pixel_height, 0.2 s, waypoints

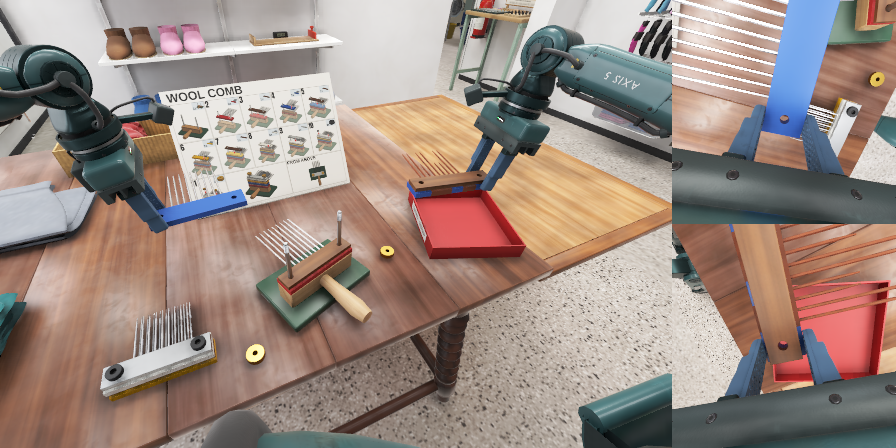R 270 303 485, -20 98 -4, -21 0 98, 40. L -281 300 368, 15 99 8, 46 0 -89, 40. Base. Camera 489, 0 65 76, 100 0 0

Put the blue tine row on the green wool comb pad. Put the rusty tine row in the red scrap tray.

R500175181500511500490 L187216193500492500490 B500500500
